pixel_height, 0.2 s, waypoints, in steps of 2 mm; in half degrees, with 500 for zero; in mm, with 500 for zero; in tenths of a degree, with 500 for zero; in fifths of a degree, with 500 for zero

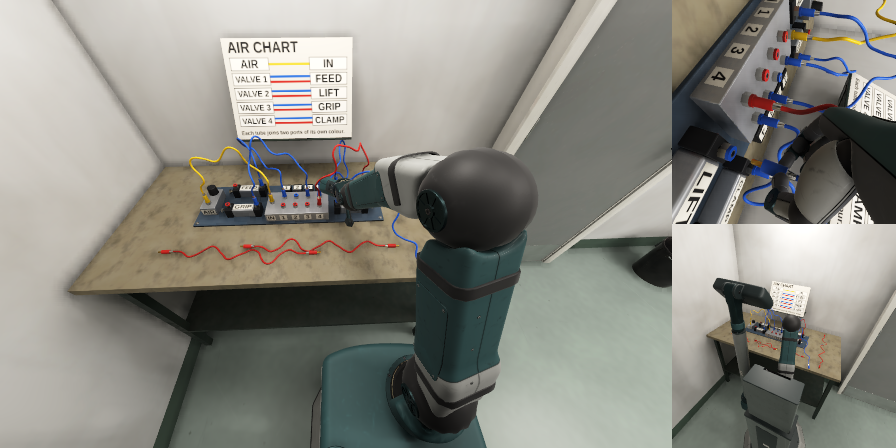R 9 508 618, 33 58 74, -91 -2 42, 1, tips 17 34 106, 18 56 109, 6 45 63. Base. Head 0 49. Camera 1473, 0 75 66, 100 0 0

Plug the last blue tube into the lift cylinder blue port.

R337187477502498497499t502517490i505480486m500500498 E500500
